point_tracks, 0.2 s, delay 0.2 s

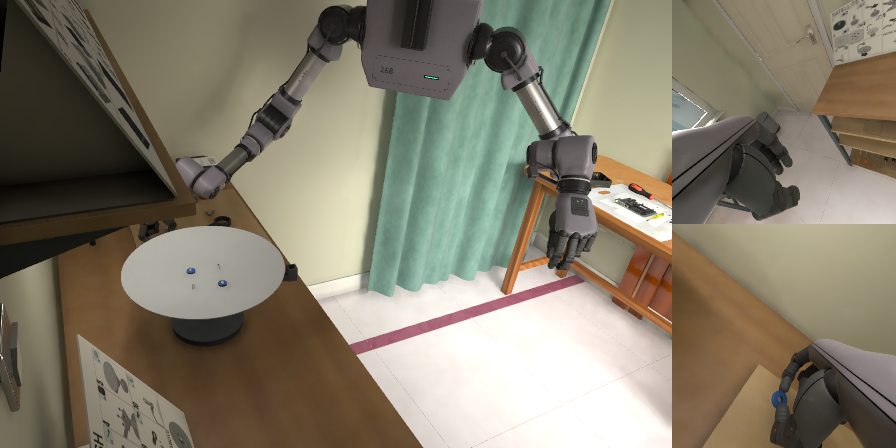R -506 51 1435, -7 85 51, -89 19 -42, 5, tips 15 30 109, 22 58 109, 5 43 67, -12 41 61, -27 39 54. L 454 71 1055, -9 86 50, 12 -49 86, 23, tips 15 -28 124, 22 -66 125, 5 -66 125, -11 -40 66, -27 -38 60. Base. Camera 857, 9 -86 -50
0: (151.8, 204.1, 1.373)
1: (161.5, 240.1, 1.440)
2: (152.2, 241.9, 1.430)
3: (0.015, 0.030, 0.109)
4: (0.022, 0.058, 0.109)
5: (0.005, 0.043, 0.067)
6: (-0.012, 0.041, 0.061)
7: (-0.027, 0.039, 0.054)
10: (570.8, 206.8, 0.995)
11: (549.8, 251.6, 1.074)
12: (554.9, 262.9, 1.037)
13: (0.015, -0.028, 0.124)
14: (0.022, -0.066, 0.125)
15: (0.005, -0.066, 0.125)
16: (-0.011, -0.040, 0.066)
17: (-0.027, -0.038, 0.060)
base: (0.000, 0.000, 0.000)

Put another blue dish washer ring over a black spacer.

0: (157.3, 182.9, 1.280)
1: (170.3, 220.9, 1.352)
2: (162.1, 223.1, 1.344)
3: (0.016, 0.032, 0.107)
4: (0.022, 0.056, 0.108)
5: (0.005, 0.044, 0.067)
6: (-0.011, 0.041, 0.061)
10: (571.0, 206.7, 0.994)
11: (550.0, 251.6, 1.073)
12: (555.1, 262.9, 1.036)
15: (0.005, -0.065, 0.125)
16: (-0.012, -0.040, 0.066)
